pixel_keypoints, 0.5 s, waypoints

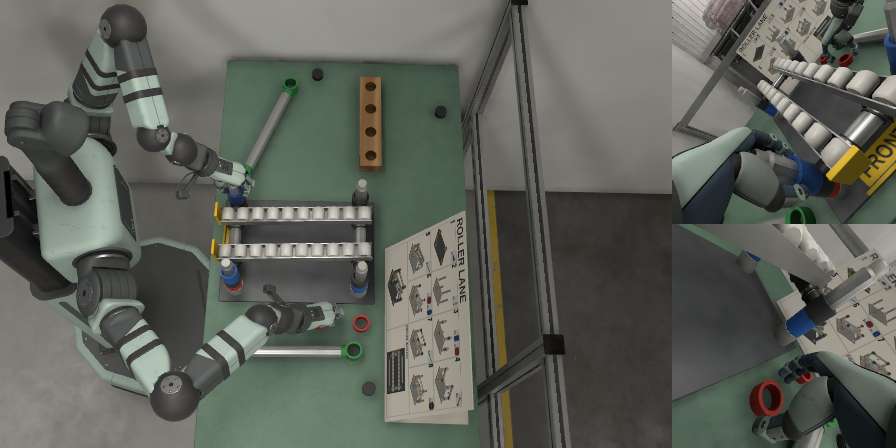R -38 225 1662, -1 37 93, 95 -30 13, 57, tips 13 5 105, 20 74 105, 5 74 106, -9 34 55. L -240 -79 1660, -2 38 93, -100 -3 -1, 33, tips 12 -15 105, 20 -60 105, 5 -61 106, -8 -36 47. Base. Camera 1656, 2 -37 -93

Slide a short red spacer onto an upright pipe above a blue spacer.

R482621507469648507496634506t500500500i500500500m500499500r500500500 L392415500391448500407449500t501485497i499507498m500508498r500501500 B500500500
